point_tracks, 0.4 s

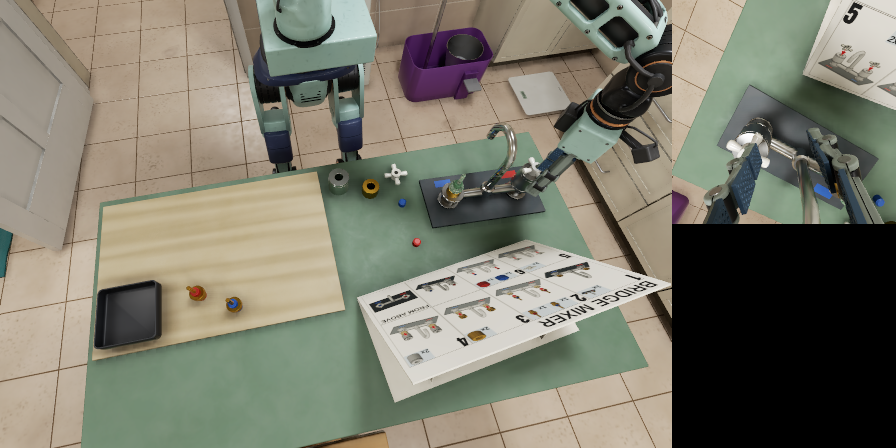R 419 -98 704, -1 40 92, -58 74 -33, 55. Base. Camera 1639, 1 -40 -92
0: (580.6, 137.7, 0.594)
1: (548.5, 161.9, 0.717)
2: (534.2, 187.7, 0.692)
base: (0.000, 0.000, 0.000)

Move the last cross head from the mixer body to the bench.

0: (586.0, 115.1, 0.608)
1: (554.1, 142.5, 0.730)
2: (540.4, 167.3, 0.705)
